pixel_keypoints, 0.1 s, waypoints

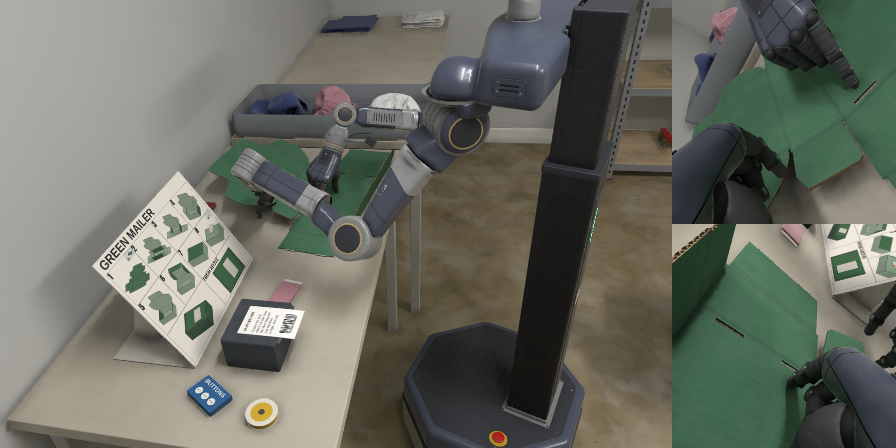R -26 -72 1542, -2 80 60, -50 51 -70, 65, tips 14 -8 124, 14 99 126, 6 44 65, -10 42 57, -21 41 52. L -187 -46 1439, -21 70 68, -31 62 -72, 34, tips 15 -13 124, 15 -81 126, 6 -44 74, -10 -40 66, -21 -39 60. Base. Camera 812, -8 -83 -56

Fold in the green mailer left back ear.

R489406500493456490486466510t502533502i502469502m500500501r500500501l500500501 L431422500425481505430467497t501488500i500512500m500500501r500500500l499500500 B501500500
